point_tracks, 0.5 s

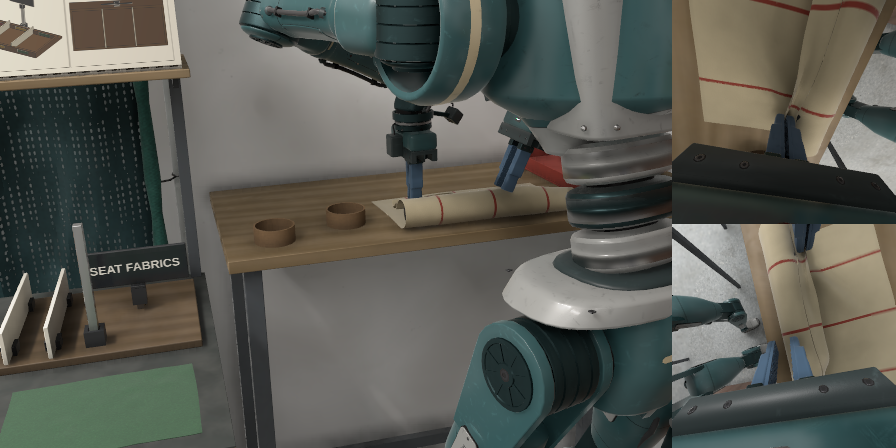R 293 -72 1271, -34 91 22, -22 -30 93, 18. L 140 -50 1305, 6 95 32, 23 30 -93, 2. Base. Camera 427, -4 -94 -33
0: (532.5, 115.5, 1.245)
1: (509.5, 184.1, 1.254)
2: (500.0, 178.6, 1.289)
10: (412.1, 127.8, 1.266)
11: (415.9, 196.3, 1.295)
12: (411.8, 193.0, 1.315)
base: (0.000, 0.000, 0.000)

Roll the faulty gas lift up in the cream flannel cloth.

0: (531.7, 121.8, 1.247)
1: (508.0, 190.0, 1.255)
2: (498.5, 184.3, 1.290)
10: (410.5, 126.9, 1.275)
11: (415.8, 196.3, 1.296)
12: (408.6, 190.5, 1.332)
